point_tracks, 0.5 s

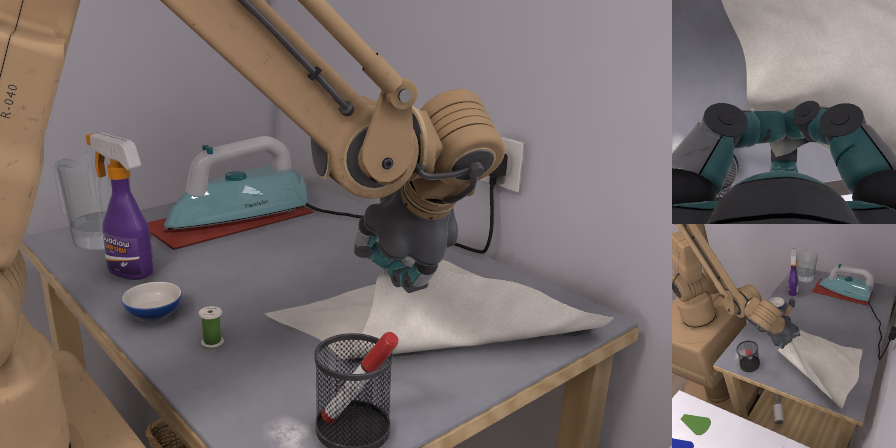R 68 47 857, -25 61 76, 97 20 15, 0, tips 0 -8 108, 8 5 109, -11 7 110. Camera 1355, 0 -93 -37
0: (424.4, 199.1, 0.766)
1: (382.7, 259.5, 0.856)
2: (398.4, 262.8, 0.859)
3: (0.000, -0.008, 0.108)
4: (0.008, 0.005, 0.109)
5: (-0.011, 0.007, 0.110)

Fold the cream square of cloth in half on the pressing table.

0: (367.3, 149.4, 0.845)
1: (345.9, 229.4, 0.912)
2: (361.0, 230.0, 0.915)
3: (0.000, 0.000, 0.101)
4: (-0.001, 0.000, 0.100)
5: (-0.003, 0.002, 0.102)
